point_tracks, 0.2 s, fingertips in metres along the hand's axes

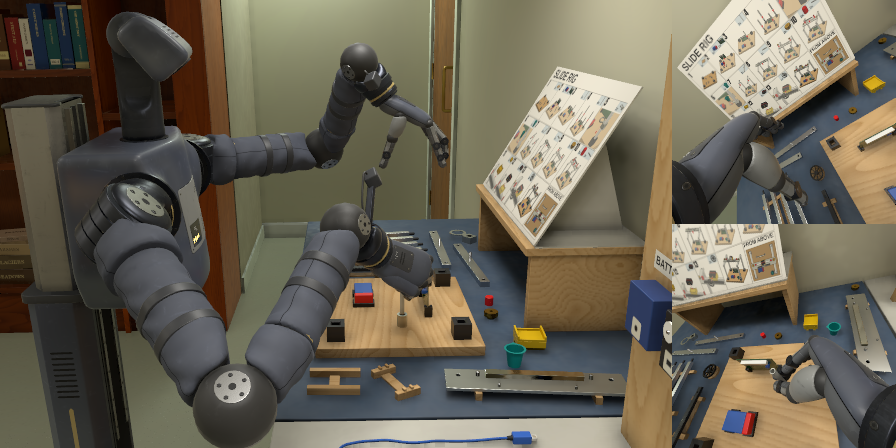R 117 89 1118, 0 38 93, 97 22 -9, 1, tips 14 36 125, 23 48 125, 6 55 125, -10 42 59, -22 41 54. L 153 -124 1302, 2 95 30, -100 3 -1, 96, tips 15 12 123, 21 -106 124, 4 -106 125, -13 -107 122, -28 -104 102. Base. Camera 1362, -2 -95 -30
0: (411.5, 251.6, 1.007)
1: (397.7, 273.7, 1.119)
2: (409.5, 276.5, 1.117)
3 thumb: (0.014, 0.036, 0.125)
4 index: (0.023, 0.048, 0.125)
5 middle: (0.006, 0.055, 0.125)
6 ring: (-0.010, 0.042, 0.059)
7 little: (-0.022, 0.041, 0.054)
10: (412.7, 100.1, 1.266)
11: (382.9, 161.6, 1.302)
12: (440.9, 160.1, 1.303)
13 thumb: (0.015, 0.012, 0.123)
14 index: (0.021, -0.106, 0.124)
15 middle: (0.004, -0.106, 0.125)
16 ring: (-0.013, -0.107, 0.122)
17 little: (-0.028, -0.104, 0.102)
base: (0.000, 0.000, 0.000)

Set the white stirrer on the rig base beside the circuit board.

0: (411.5, 253.9, 1.008)
1: (397.9, 275.9, 1.120)
2: (409.4, 278.6, 1.119)
3 thumb: (0.016, 0.045, 0.123)
5 middle: (0.006, 0.051, 0.124)
7 little: (-0.021, 0.041, 0.053)
